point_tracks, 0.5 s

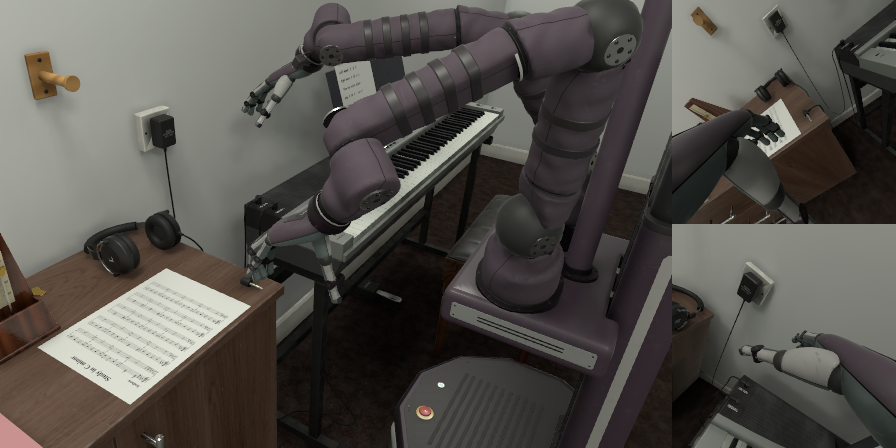R -120 -231 1243, -5 87 49, -86 -29 43, 76, tips 90 56 118, 25 147 122, 4 148 134, -15 138 129, -32 118 114. L -57 95 875, -5 87 49, 86 29 -43, 114, tips 15 24 137, 21 -109 141, 4 -109 140, -13 -110 136, -28 -111 118. Camera 1409, 5 -87 -49
0: (283.0, 69.5, 1.184)
1: (300.3, 126.7, 1.222)
2: (266.1, 117.9, 1.264)
3: (0.090, 0.056, 0.118)
4: (0.025, 0.147, 0.122)
5: (0.004, 0.148, 0.134)
6: (-0.015, 0.138, 0.129)
7: (-0.032, 0.118, 0.114)
10: (301.0, 216.4, 0.816)
11: (335.1, 295.9, 0.846)
12: (266.3, 268.1, 0.903)
13: (0.015, 0.024, 0.137)
14: (0.021, -0.109, 0.141)
15: (0.004, -0.109, 0.140)
16: (-0.013, -0.110, 0.136)
17: (-0.028, -0.111, 0.118)

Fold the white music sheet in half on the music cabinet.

0: (283.1, 69.4, 1.184)
1: (292.4, 124.6, 1.232)
2: (273.7, 119.8, 1.254)
3: (0.061, 0.118, 0.083)
4: (0.027, 0.159, 0.110)
5: (0.004, 0.170, 0.117)
6: (-0.018, 0.161, 0.111)
7: (-0.041, 0.136, 0.096)
10: (301.1, 216.4, 0.816)
11: (335.2, 296.0, 0.846)
12: (266.4, 268.0, 0.903)
13: (0.019, 0.022, 0.138)
14: (0.021, -0.111, 0.140)
